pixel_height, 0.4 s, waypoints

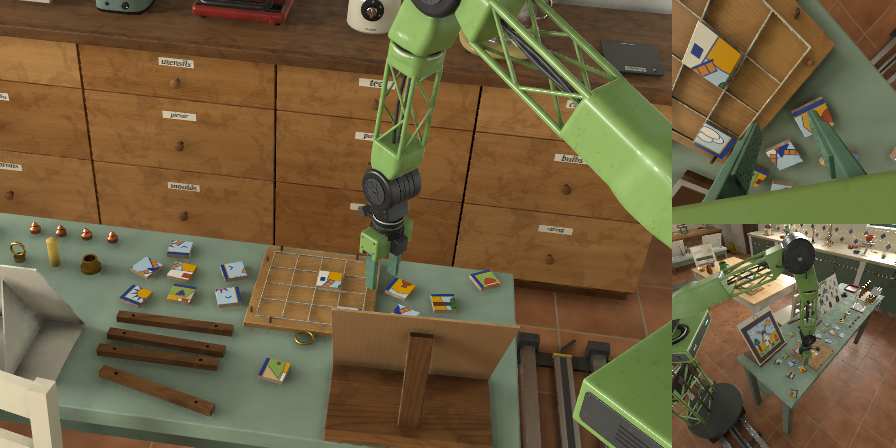R 156 1217 1470, 0 100 0, 69 0 72, 59. Base. Camera 1262, 3 59 81, 100 -5 0

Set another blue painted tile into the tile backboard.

R420284042499554500499 B500500500
